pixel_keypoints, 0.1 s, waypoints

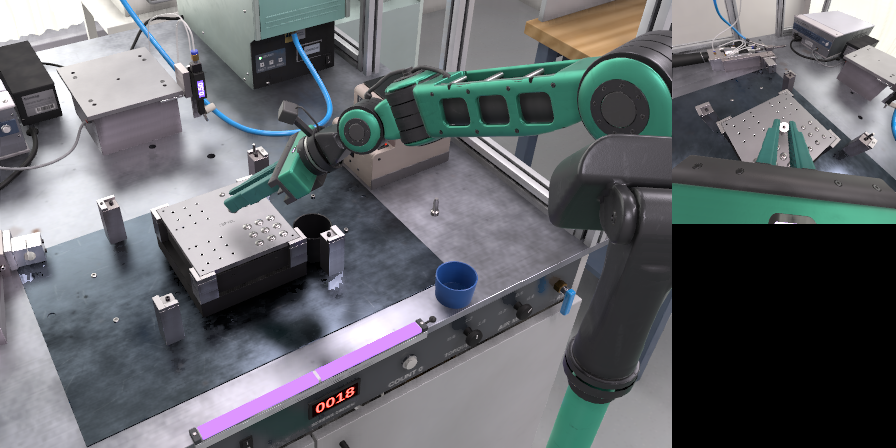R -163 -41 1171, -76 36 54, 22 -64 74, 16. Camera 878, 1 -75 -66

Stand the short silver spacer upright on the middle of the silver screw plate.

R443434509390482514394470504
